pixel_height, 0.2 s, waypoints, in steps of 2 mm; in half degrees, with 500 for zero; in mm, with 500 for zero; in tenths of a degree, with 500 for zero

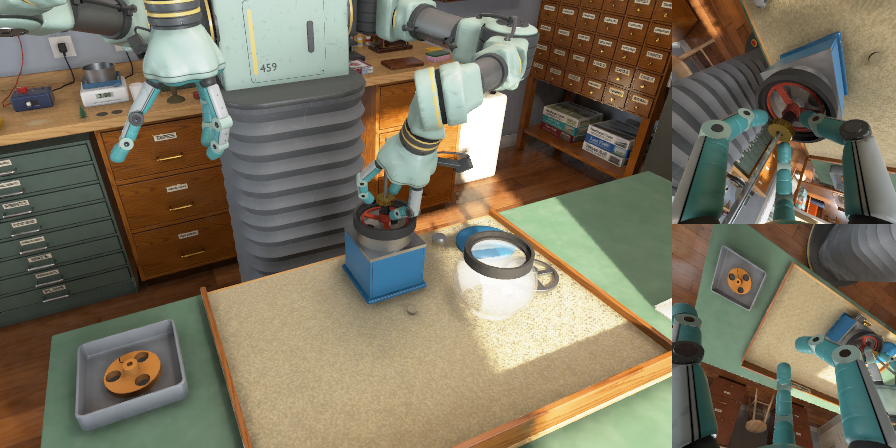R -186 257 595, 0 100 0, 92 0 39, 82, tips 0 -101 137, 20 12 146, -20 11 146. L 74 425 726, -25 89 39, 46 47 -75, 42, tips 0 29 147, 26 -15 147, -25 -14 146. Base. Camera 1393, -2 55 84, 100 3 0

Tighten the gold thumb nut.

R199144568500500500501t500500500i500500500m500499499 L387197484501406501499i500500500m500500500 B500499500
